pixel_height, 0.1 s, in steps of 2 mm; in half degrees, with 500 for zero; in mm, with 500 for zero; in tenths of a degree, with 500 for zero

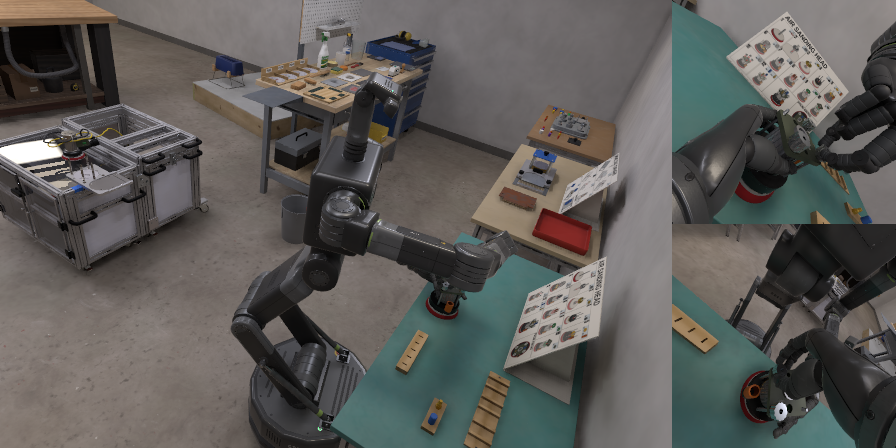R 487 889 1033, -1 100 0, -93 -1 38, 13, tips 15 34 124, 23 61 124, 5 61 124, -10 43 56, -22 42 51. L 515 945 1059, 13 9 -99, -99 -1 -13, 52, tips 9 -15 127, 28 -86 127, 2 -80 132, -13 -118 118, -30 -109 99. Base. Camera 1840, 8 56 82, 99 -14 0

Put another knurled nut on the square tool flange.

R445283475500499500501t500499500i500501500m500501500r500500500l500499501 L447291448500500499485t502469496i498517500m500511498r500500500l499499499 B500500500
